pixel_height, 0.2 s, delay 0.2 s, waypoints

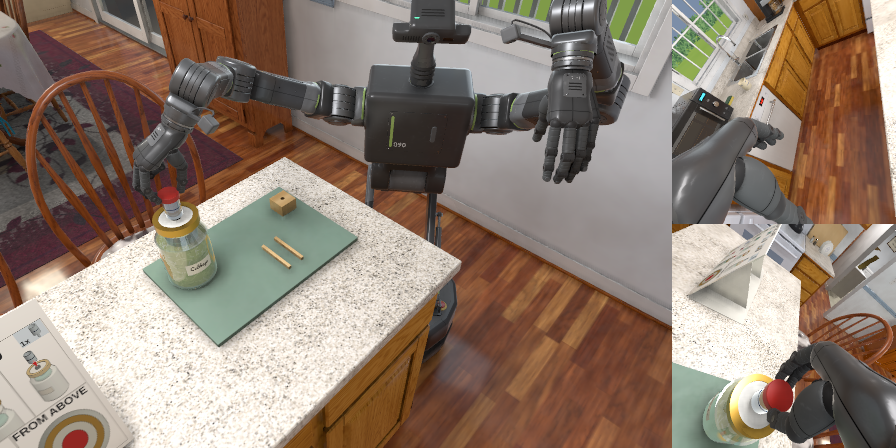R -335 581 718, 0 100 0, -84 0 -55, 32, tips 15 23 124, 23 70 125, 5 69 125, -10 43 56, -22 42 50. L 357 455 664, 0 100 0, 12 0 99, 96, tips 15 12 123, 21 -106 124, 4 -106 125, -13 -107 122, -28 -104 102. Base. Camera 832, 0 68 73, 100 0 0

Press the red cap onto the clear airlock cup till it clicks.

R168195242499500500484t503534487i498481494m500483493r501499500l501499501 L544153377500500500500 B500500500
